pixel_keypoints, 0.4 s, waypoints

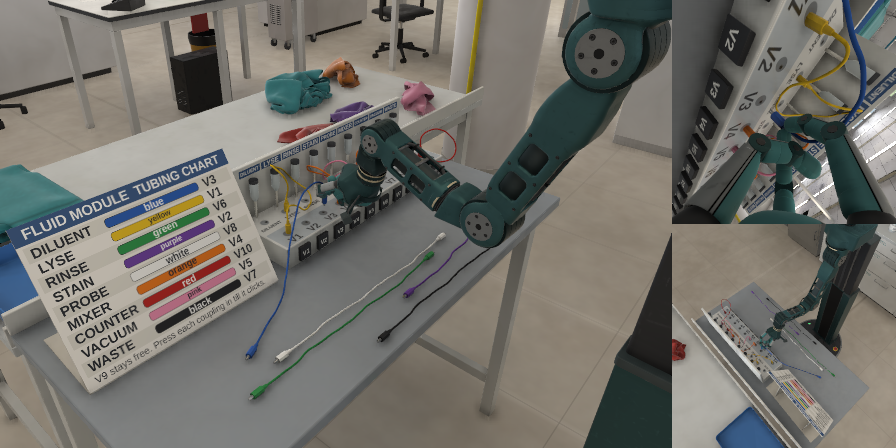R -20 -67 1272, -60 16 78, -44 -88 -16, 16, tips 0 29 107, 8 5 149, -9 5 149. Base. Camera 1625, 0 -84 -54

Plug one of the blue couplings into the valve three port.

R524443505492465504488453505t500500500i491496495m511494494 B500500500
